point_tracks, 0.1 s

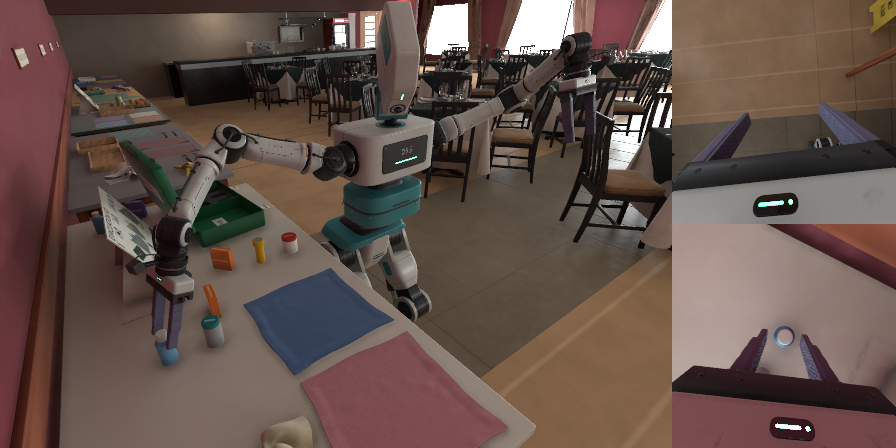R -405 264 851, -19 96 23, -76 -29 58, 61. L 750 -274 1105, 21 95 23, -81 30 -50, 128. Base. Camera 1500, -3 -88 -48
0: (167.9, 288.5, 0.824)
1: (172.2, 343.3, 0.827)
2: (155.7, 327.1, 0.875)
10: (577.3, 93.1, 1.077)
11: (567.9, 138.0, 1.068)
12: (590.4, 129.3, 1.142)
base: (0.000, 0.000, 0.000)

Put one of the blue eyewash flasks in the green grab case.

0: (167.4, 294.6, 0.828)
1: (171.5, 349.0, 0.832)
2: (155.1, 332.6, 0.879)
10: (577.2, 93.1, 1.077)
11: (567.8, 138.0, 1.068)
12: (590.4, 129.3, 1.142)
